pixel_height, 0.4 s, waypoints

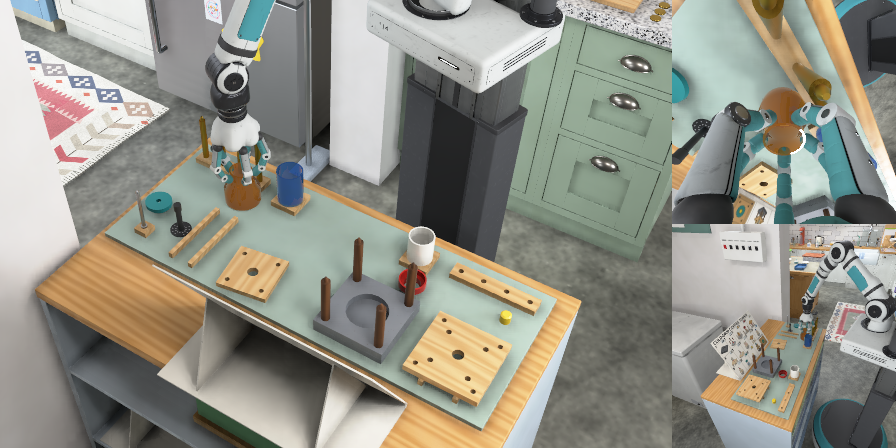R -185 1239 1383, 4 100 -2, 85 -5 -52, 42, tips 0 -28 146, 27 -9 146, 17 24 146, -18 25 146, -28 -9 146. Base. Camera 1333, 1 71 70, 100 -2 0

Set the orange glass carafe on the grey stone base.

R239167103500500500486t500514494i484505492m488484491r511484492l518506491 B500500500
